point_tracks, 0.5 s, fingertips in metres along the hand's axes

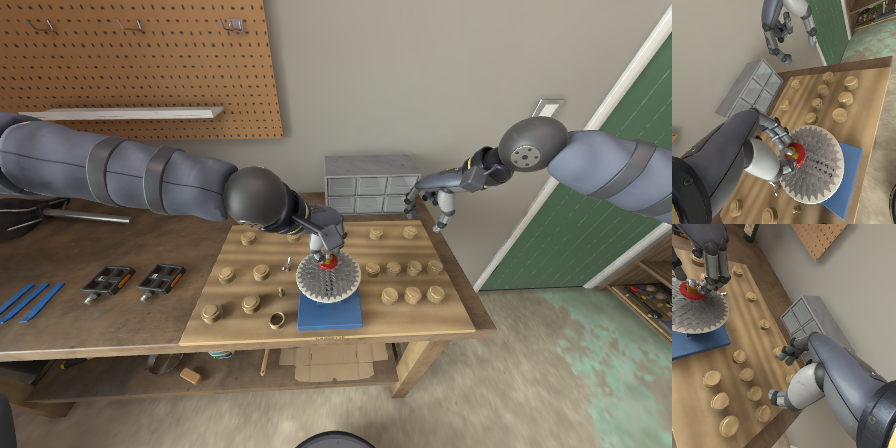R 195 -10 496, 0 75 66, -62 -51 59, 47, tips 15 15 124, 24 78 125, 7 78 125, -10 41 66, -21 39 59. L -17 58 460, 3 73 68, -60 56 -57, 22, tips 15 -28 124, 24 -65 125, 6 -65 125, -10 -40 65, -22 -39 59. Base. Camera 544, 0 -75 -66
0: (440.1, 168.6, 0.417)
1: (437.2, 226.3, 0.476)
2: (411.1, 210.9, 0.516)
3 thumb: (0.015, 0.015, 0.124)
4 index: (0.024, 0.078, 0.125)
5 middle: (0.007, 0.078, 0.125)
6 ring: (-0.010, 0.041, 0.066)
7 little: (-0.021, 0.039, 0.059)
10: (323.2, 205.2, 0.378)
11: (320.4, 257.8, 0.448)
12: (333.1, 245.0, 0.472)
13 thumb: (0.015, -0.028, 0.124)
14 index: (0.024, -0.065, 0.125)
15 middle: (0.006, -0.065, 0.125)
16 ring: (-0.010, -0.040, 0.065)
17 little: (-0.022, -0.039, 0.059)
base: (0.000, 0.000, 0.000)

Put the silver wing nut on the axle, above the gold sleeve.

0: (440.3, 168.6, 0.417)
1: (437.3, 226.4, 0.476)
2: (411.3, 211.0, 0.516)
3 thumb: (0.015, 0.016, 0.124)
5 middle: (0.006, 0.078, 0.125)
7 little: (-0.022, 0.039, 0.059)
10: (323.0, 192.6, 0.361)
11: (320.0, 249.4, 0.431)
12: (333.3, 236.5, 0.455)
15 middle: (0.006, -0.064, 0.125)
16 ring: (-0.010, -0.040, 0.066)
17 little: (-0.021, -0.040, 0.059)
